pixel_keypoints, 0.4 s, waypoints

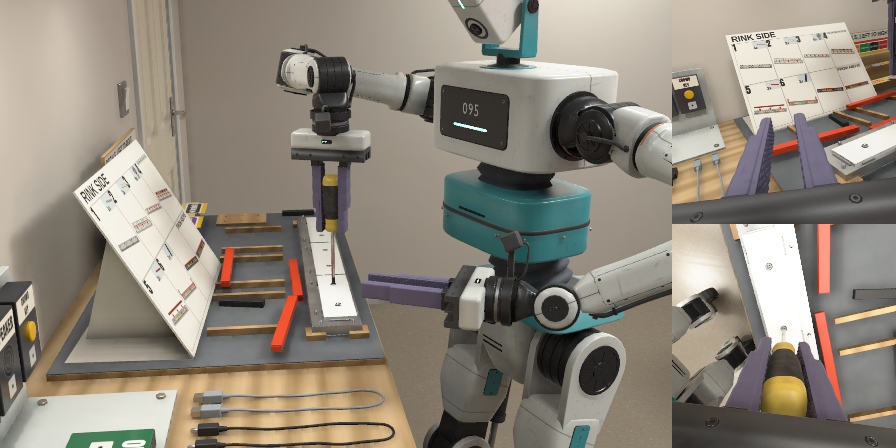R -7 1 1344, 1 96 28, -96 -7 27, 29. L 55 90 1116, -94 -8 33, 34 -27 90, 24. Base. Camera 531, -1 -96 -28

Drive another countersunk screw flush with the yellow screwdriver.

R493402502498506495489497510 L617604500 B500500500
